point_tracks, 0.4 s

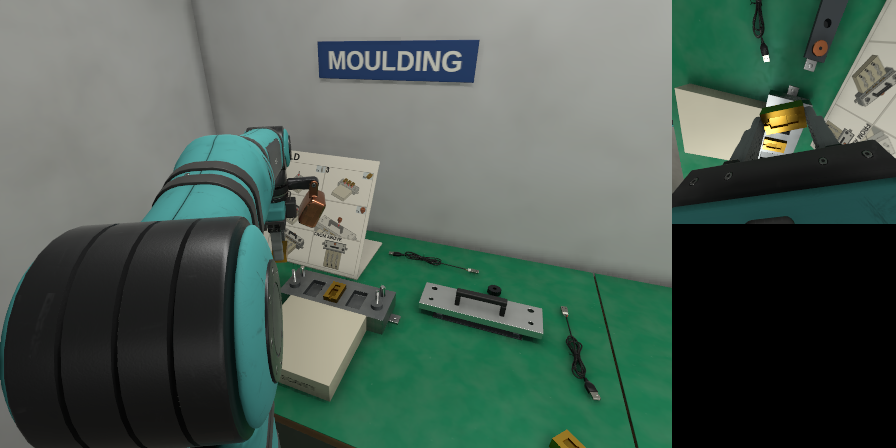R -126 50 830, 3 87 49, -7 -48 87, 56. Base. Camera 1382, -3 -88 -48
0: (272.3, 196.5, 0.772)
1: (277.4, 255.1, 0.797)
2: (279.4, 236.7, 0.863)
base: (0.000, 0.000, 0.000)

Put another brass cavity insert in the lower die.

0: (302.3, 203.1, 0.758)
1: (300.8, 260.9, 0.789)
2: (311.7, 244.6, 0.844)
